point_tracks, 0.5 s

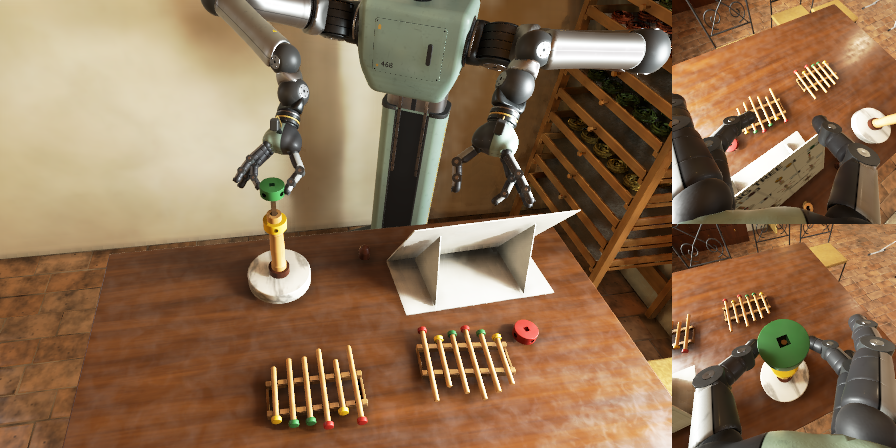R -146 -89 1136, -19 96 -19, -98 -18 8, 50, tips 0 -35 144, 23 78 145, 0 33 146, -23 79 145. L 291 -68 1013, -34 94 -3, -90 -32 31, 66, tips 0 43 145, 23 -103 129, 0 -41 147, -23 -102 129. Base. Camera 1036, 2 -73 -68
0: (282.6, 136.1, 1.159)
1: (286.5, 186.9, 1.133)
2: (257.1, 181.8, 1.139)
3: (0.000, -0.035, 0.144)
4: (0.023, 0.078, 0.145)
5: (0.000, 0.033, 0.146)
6: (-0.023, 0.079, 0.145)
10: (495.5, 135.9, 1.017)
11: (455.9, 184.1, 1.026)
12: (496.8, 196.5, 1.000)
13: (0.000, 0.043, 0.145)
14: (0.023, -0.103, 0.129)
15: (0.000, -0.041, 0.147)
16: (-0.023, -0.102, 0.129)
base: (0.000, 0.000, 0.000)

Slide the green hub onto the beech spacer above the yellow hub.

0: (283.9, 147.6, 1.182)
1: (284.8, 197.1, 1.157)
2: (261.9, 193.1, 1.161)
3: (0.000, -0.006, 0.135)
4: (0.023, 0.079, 0.145)
5: (0.000, -0.010, 0.128)
10: (495.5, 135.9, 1.017)
11: (455.8, 184.1, 1.026)
12: (496.9, 196.5, 1.000)
